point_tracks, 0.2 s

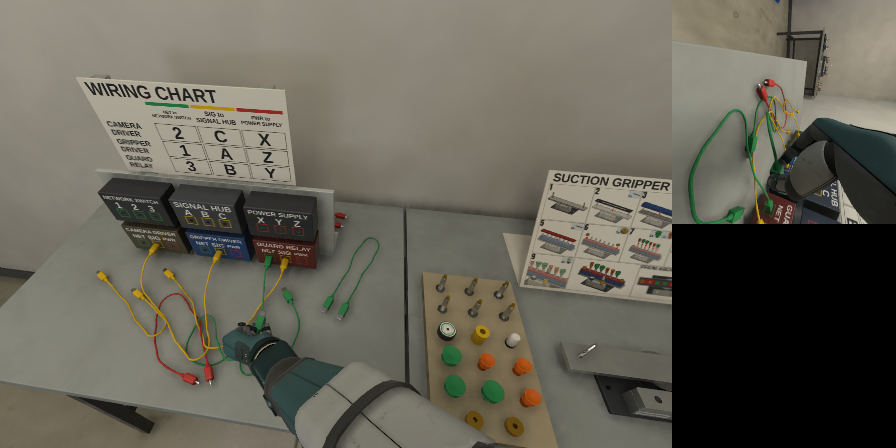R -162 214 648, 6 -10 99, -100 -4 6, 4, tips 16 33 124, 16 58 126, 7 45 62. Base. Head 57 46. Camera 701, 0 -70 -72
0: (234.7, 357.5, 0.529)
1: (262.4, 327.2, 0.647)
2: (251.1, 326.5, 0.649)
3: (0.016, 0.033, 0.124)
4: (0.016, 0.058, 0.126)
5: (0.007, 0.045, 0.062)
base: (0.000, 0.000, 0.000)
head: (1.001, 0.800)

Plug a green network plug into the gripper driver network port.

0: (234.6, 357.5, 0.529)
1: (261.5, 327.1, 0.647)
2: (252.0, 326.6, 0.648)
3: (0.017, 0.051, 0.118)
4: (0.019, 0.038, 0.118)
base: (0.001, 0.000, 0.055)
head: (0.998, 0.800)
